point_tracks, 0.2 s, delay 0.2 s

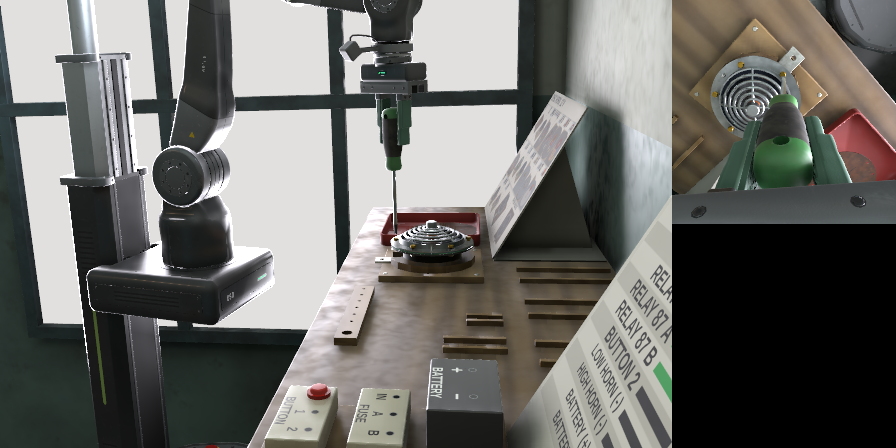R 98 -145 1251, 4 97 23, -66 -14 74, 31. Base. Camera 378, -4 -97 -23
0: (391.6, 62.7, 1.224)
1: (404.6, 137.0, 1.232)
2: (382.6, 135.2, 1.270)
base: (0.000, 0.000, 0.000)

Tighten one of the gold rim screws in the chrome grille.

0: (390.3, 61.3, 1.224)
1: (404.0, 134.2, 1.252)
2: (379.3, 135.2, 1.251)
